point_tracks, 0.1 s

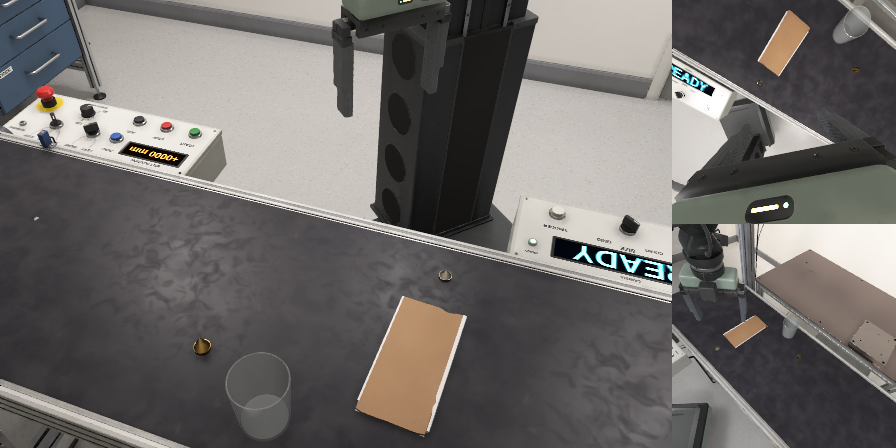R 66 -166 749, 1 71 71, -90 31 -30, 110. Camera 1545, -1 -71 -71
0: (393.1, -0.8, 0.664)
1: (430.9, 79.5, 0.769)
2: (340.9, 104.4, 0.730)

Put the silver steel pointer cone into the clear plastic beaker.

hold
